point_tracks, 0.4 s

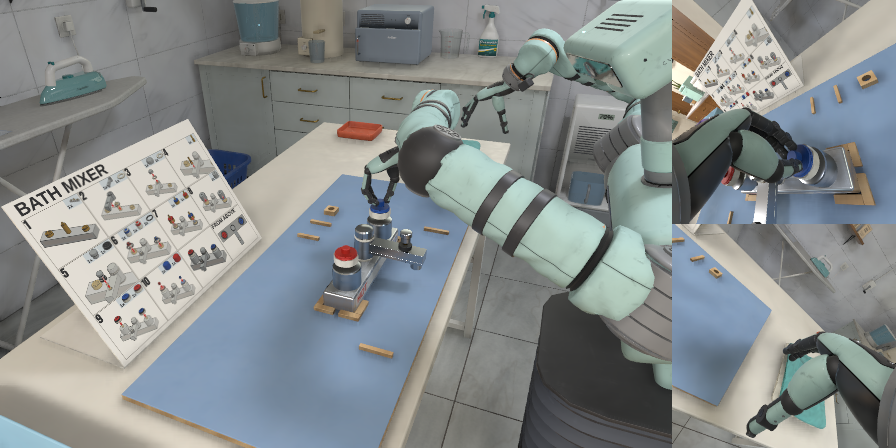R 353 -232 1186, 3 87 50, -82 -26 51, 81, tips 13 -10 103, 20 89 104, 6 90 105. L 89 -51 1002, 2 87 49, 99 -8 9, 10, tips 13 -27 105, 20 -49 105, 5 -49 106. Base. Camera 587, -3 -87 -50
0: (490.1, 73.8, 1.127)
1: (504.8, 128.7, 1.161)
2: (463.6, 121.8, 1.212)
3: (0.013, -0.010, 0.103)
4: (0.020, 0.089, 0.104)
5: (0.006, 0.090, 0.105)
10: (380.7, 140.6, 0.943)
11: (386.7, 196.9, 1.003)
12: (372.1, 198.0, 1.001)
13: (0.013, -0.027, 0.105)
14: (0.020, -0.049, 0.105)
15: (0.005, -0.049, 0.106)
base: (0.000, 0.000, 0.000)

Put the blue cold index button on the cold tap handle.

3: (0.013, -0.010, 0.104)
4: (0.020, 0.089, 0.105)
5: (0.006, 0.090, 0.106)
10: (380.3, 140.9, 0.941)
11: (384.0, 197.5, 1.001)
12: (374.1, 198.3, 1.000)
13: (0.013, -0.032, 0.103)
14: (0.019, -0.046, 0.104)
15: (0.005, -0.047, 0.105)
